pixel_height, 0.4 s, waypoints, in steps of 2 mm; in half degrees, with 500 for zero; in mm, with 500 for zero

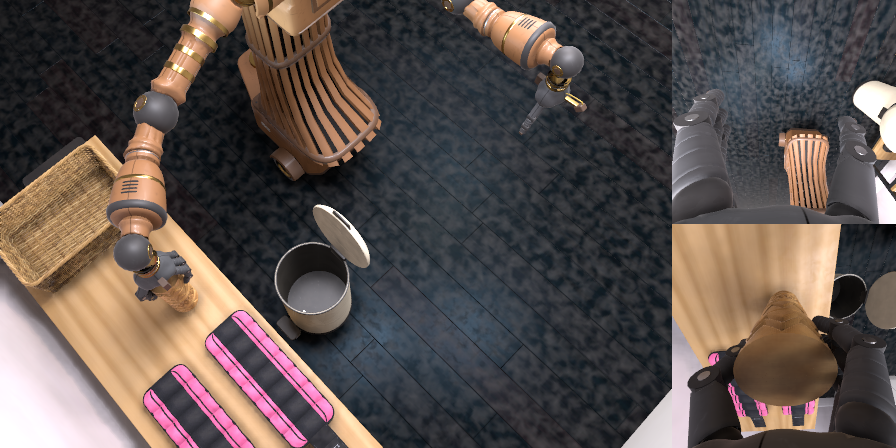R -466 1429 399, 0 100 0, 73 0 69, 71, tips 0 -43 145, 23 39 147, 0 45 147, -23 36 147. L 500 1535 903, 0 100 0, -73 0 -69, 126, tips 0 76 145, 23 -74 147, 0 -74 147, -23 -74 147. Camera 2325, -4 93 36, 100 4 0

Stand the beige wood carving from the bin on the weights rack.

R167283444500500500485t500531493i500481497m500482498r500482497 L541112395
